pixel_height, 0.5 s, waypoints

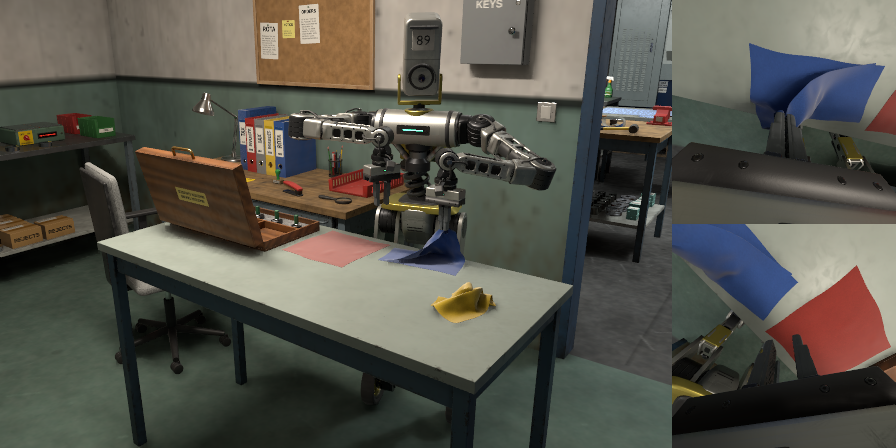R 141 508 1830, 0 100 0, -90 0 -44, 24. L 327 561 1728, 0 100 0, -80 0 60, 2. Base. Camera 680, 0 30 95, 100 1 0

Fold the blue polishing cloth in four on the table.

R381200173 L451232091501494501503 B500500500
